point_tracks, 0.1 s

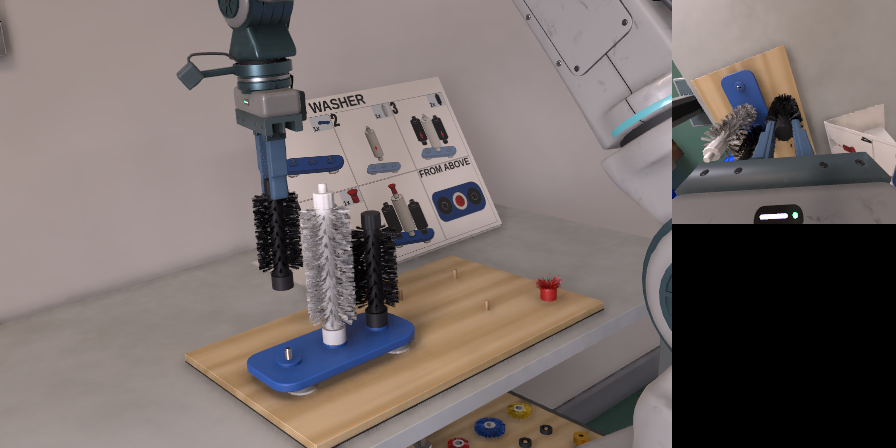R -76 -47 935, 7 95 30, -41 -24 88, 23. Camera 434, -7 -95 -29
0: (263.8, 87.2, 0.899)
1: (279.4, 188.6, 0.916)
2: (267.6, 181.7, 0.953)

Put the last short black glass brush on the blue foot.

0: (240.9, 89.7, 0.884)
1: (255.4, 190.5, 0.912)
2: (247.7, 187.7, 0.928)
